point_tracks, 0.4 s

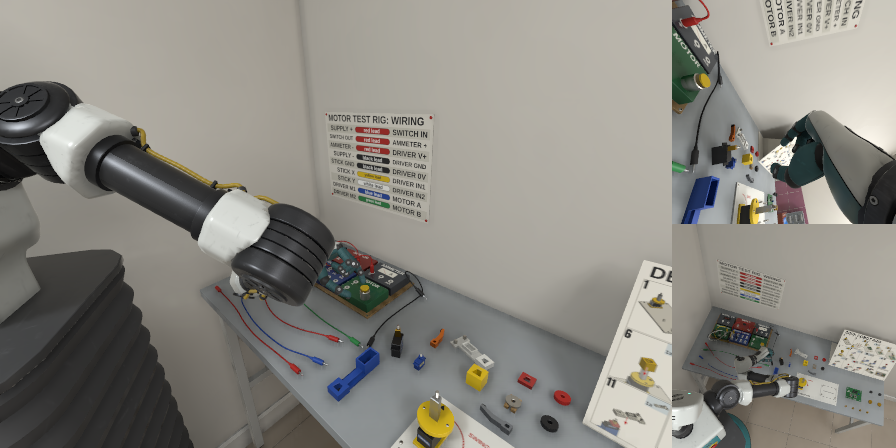R 38 131 693, 69 72 -13, 72 -63 29, 17, tips 15 24 124, 15 69 126, 6 44 74, -10 40 66, -21 39 60. Base. Camera 580, -7 -91 -41
0: (314.6, 243.7, 0.709)
1: (346.4, 290.3, 0.688)
2: (358.6, 278.2, 0.699)
3: (0.015, 0.024, 0.124)
4: (0.015, 0.069, 0.126)
5: (0.006, 0.044, 0.074)
6: (-0.010, 0.040, 0.066)
7: (-0.021, 0.039, 0.060)
base: (0.000, 0.000, 0.000)

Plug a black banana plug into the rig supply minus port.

0: (334.1, 246.4, 0.729)
1: (351.9, 298.8, 0.705)
2: (367.1, 290.6, 0.710)
4: (0.015, 0.070, 0.125)
